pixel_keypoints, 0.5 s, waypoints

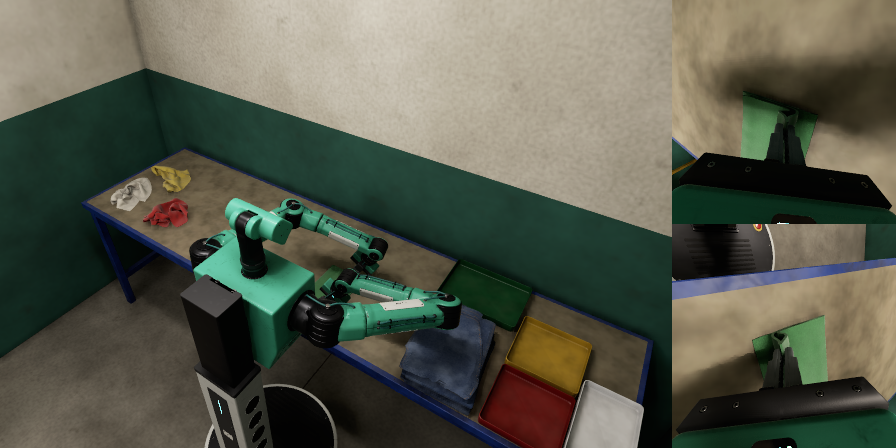R -40 315 1848, -39 52 76, -72 -69 9, 4. L 81 205 1987, -40 51 76, 72 69 -9, 4. Base. Camera 1470, 0 -78 -63

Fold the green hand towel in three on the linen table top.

R505609505493626506491623505 L534561505521579506519576505 B500500500
